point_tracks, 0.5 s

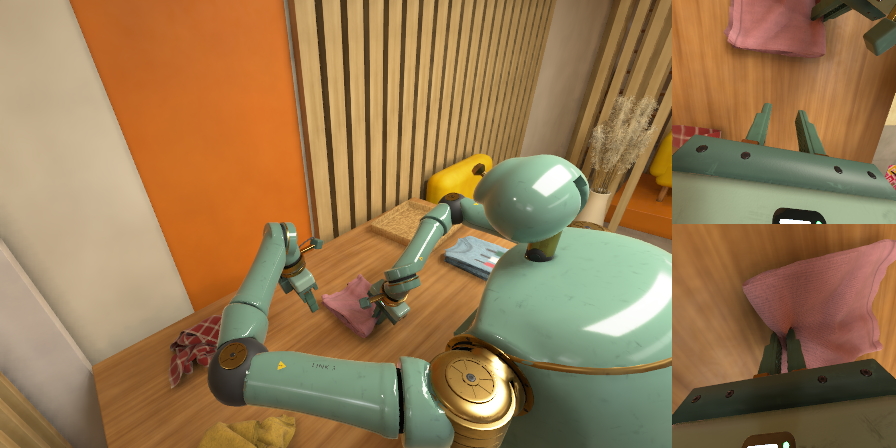R 123 274 909, -19 68 71, -60 -65 47, 9. L -68 200 798, 27 79 54, 52 35 -78, 34. Base. Camera 1477, -6 -87 -50
0: (390.0, 295.6, 0.824)
1: (380.6, 320.8, 0.902)
2: (374.0, 313.0, 0.916)
10: (292.4, 267.6, 0.733)
11: (313.6, 307.0, 0.777)
12: (304.0, 295.4, 0.819)
base: (0.000, 0.000, 0.000)

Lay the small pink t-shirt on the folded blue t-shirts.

0: (386.7, 281.0, 0.813)
1: (378.1, 308.3, 0.890)
2: (372.4, 301.9, 0.902)
10: (292.3, 267.5, 0.734)
11: (313.6, 307.0, 0.778)
12: (303.9, 295.4, 0.820)
